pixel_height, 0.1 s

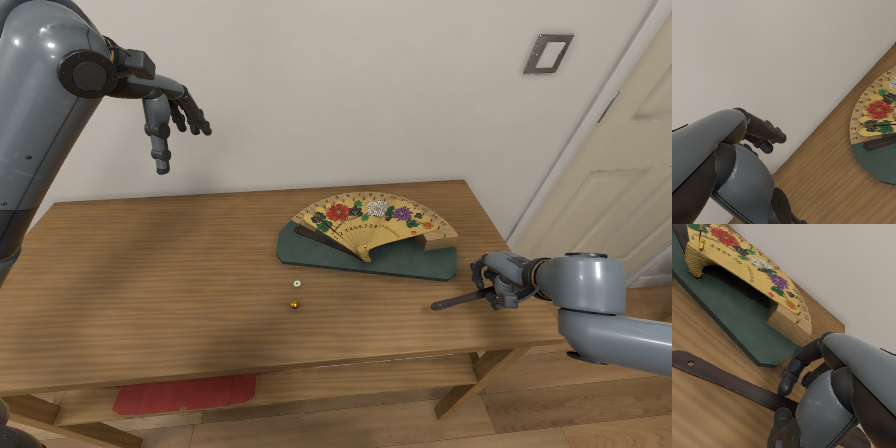R 303 521 320, 0 100 0, -9 0 100, 5, tips 17 30 108, 25 59 109, 6 45 63, -14 43 56. L -248 248 425, 0 100 0, -14 0 -99, 96, tips 17 13 122, 29 -106 123, 6 -107 125, -18 -107 121. Base. Head 8 45. Camera 593, 0 71 70, 100 0 0

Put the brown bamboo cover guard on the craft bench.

R493304055500500500495t502505498i500495498m500500500r500500500 L182144345500500500500 B500500500
